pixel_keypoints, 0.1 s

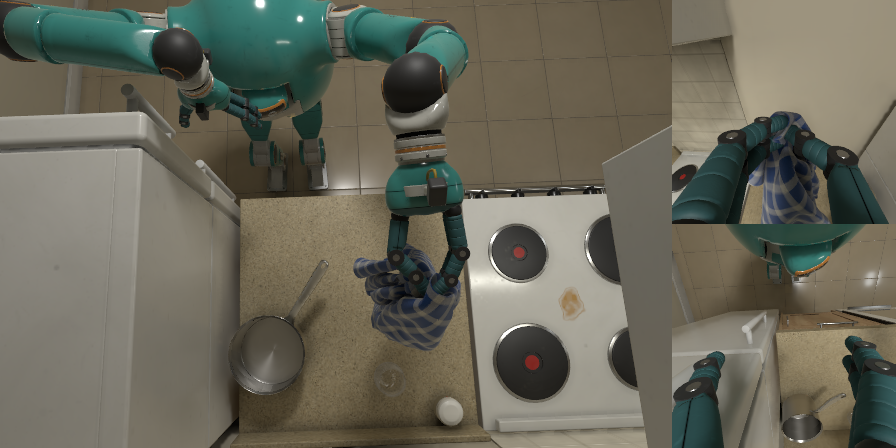R -234 -210 875, 1 19 98, 100 -4 0, 126, tips 0 -75 146, 12 74 147, -12 74 147. L 116 72 522, 11 99 13, -99 10 7, 0, tips 0 8 146, 12 -3 146, -12 -5 147. Camera 1152, -1 -19 -98

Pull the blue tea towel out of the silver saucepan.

R366302500 L585440499t500471482i500521488m500524486
